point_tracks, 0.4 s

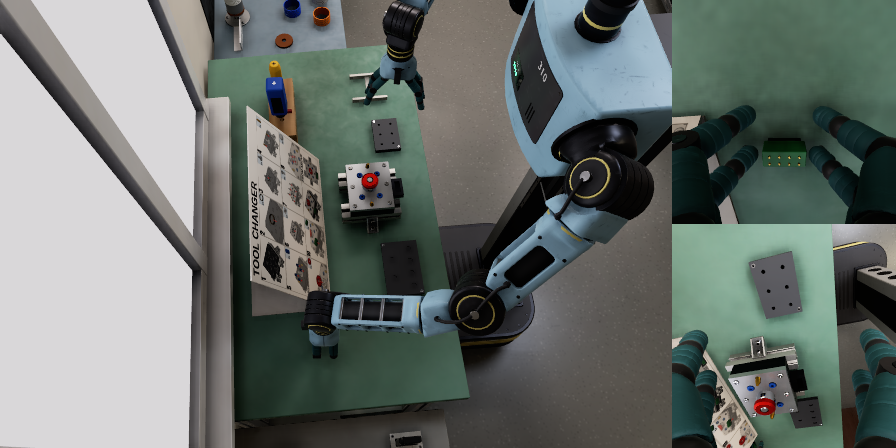R 144 -311 1316, 0 53 85, 99 11 -7, 112, tips 19 -66 131, 19 66 131, -19 66 131, -19 -66 131. L -23 261 1247, 2 41 91, 0 91 -41, 42, tips 19 29 131, 19 -29 131, -19 -30 131, -19 29 131. Base. Camera 2106, -2 -41 -91
0: (398.3, 57.7, 1.215)
1: (366.9, 94.1, 1.321)
2: (420.5, 98.9, 1.312)
3: (0.019, -0.066, 0.131)
4: (0.019, 0.066, 0.131)
5: (-0.019, 0.066, 0.131)
6: (-0.019, -0.066, 0.131)
10: (323.0, 322.8, 1.137)
11: (325.0, 348.7, 1.234)
12: (325.2, 321.9, 1.259)
13: (0.019, 0.029, 0.131)
14: (0.019, -0.029, 0.131)
15: (-0.019, -0.030, 0.131)
16: (-0.019, 0.029, 0.131)
base: (0.000, 0.000, 0.000)

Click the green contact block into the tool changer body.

0: (398.3, 57.8, 1.215)
1: (366.9, 94.1, 1.321)
2: (420.5, 98.9, 1.312)
3: (0.019, -0.067, 0.131)
10: (323.0, 322.8, 1.137)
11: (325.0, 345.2, 1.237)
12: (325.2, 325.2, 1.256)
13: (0.019, 0.021, 0.131)
14: (0.019, -0.021, 0.131)
15: (-0.019, -0.021, 0.131)
16: (-0.019, 0.021, 0.131)
